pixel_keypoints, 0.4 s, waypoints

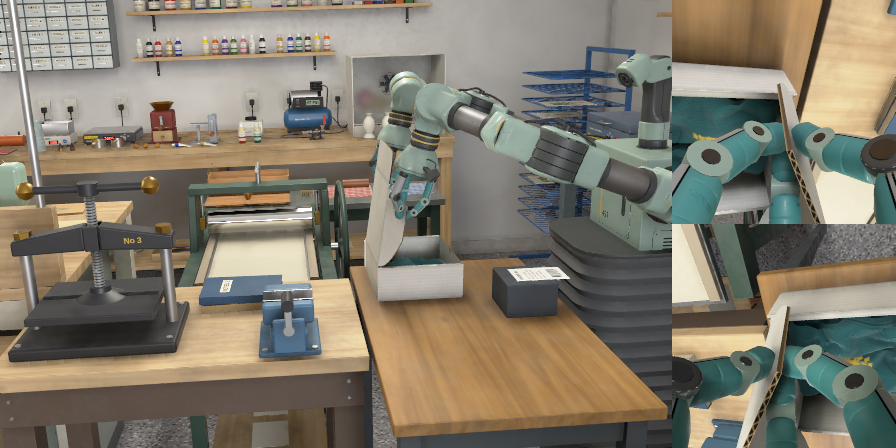R 126 -103 1856, -21 96 16, 80 27 -53, 0, tips 0 -14 145, 6 -2 147, -4 0 146. L 147 -25 1576, -23 92 32, -71 7 -70, 0, tips 0 13 145, 6 1 146, -4 -1 146. Base. Camera 622, -3 -96 -27

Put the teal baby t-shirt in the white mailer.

R563370495544436501560444489t500520488i467486471m530485472 L585402508564482499576478515t500477486i468514473m530516472 B500499500
